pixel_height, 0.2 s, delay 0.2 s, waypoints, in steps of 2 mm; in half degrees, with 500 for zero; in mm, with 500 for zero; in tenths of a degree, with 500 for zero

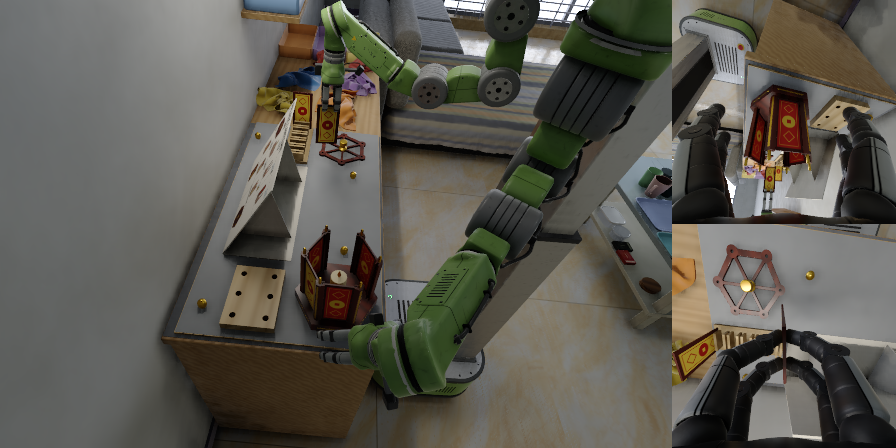R 30 599 1049, -1 100 1, 8 1 -100, 0, tips 18 -6 145, 18 7 146, -18 6 146, -18 -6 146. L 101 639 298, -10 87 49, -98 0 -20, 126, tips 18 74 147, 18 -74 147, -18 -74 147, -18 74 147. Base. Camera 1645, 6 74 67, 100 -8 0

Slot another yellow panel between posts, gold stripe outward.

R329114523499504500500t499530479i500458467m500458466r500541467 L361338503t500500500i500500500m500500500r500500500 B500501500
